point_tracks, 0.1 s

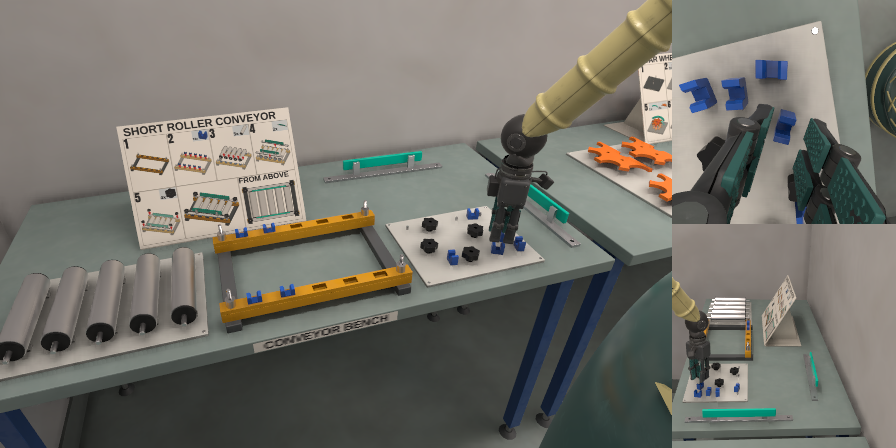R 382 15 1027, 2 83 56, -24 55 -80, 30. Base. Camera 659, -2 -83 -56
0: (511.5, 183.6, 0.960)
1: (500.2, 223.4, 1.047)
2: (501.6, 235.6, 1.007)
base: (0.000, 0.000, 0.000)

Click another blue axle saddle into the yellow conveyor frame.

0: (510.5, 186.2, 0.963)
1: (499.3, 225.7, 1.051)
2: (500.6, 238.0, 1.010)
